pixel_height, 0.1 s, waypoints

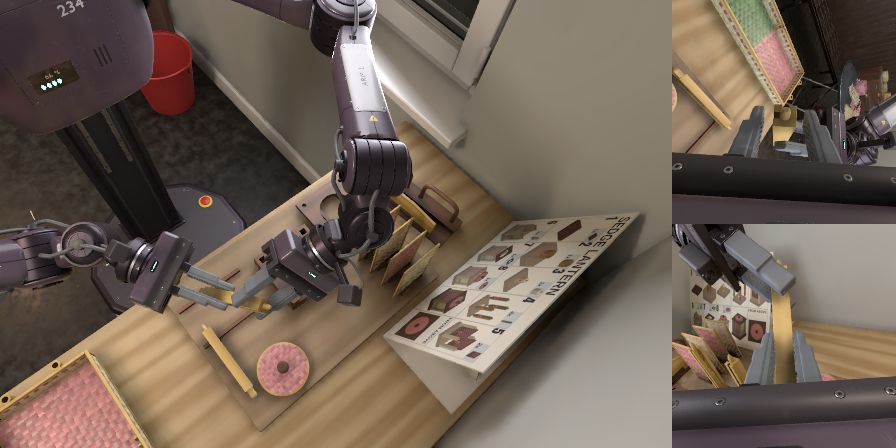R -122 695 230, 94 18 -30, -33 11 -94, 17. L -75 663 208, -74 52 -42, -62 -78 12, 38. Base. Camera 943, 6 89 46, 100 -7 0

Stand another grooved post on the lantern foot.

R222295248500500500483 L249304278500499500500 B500500500
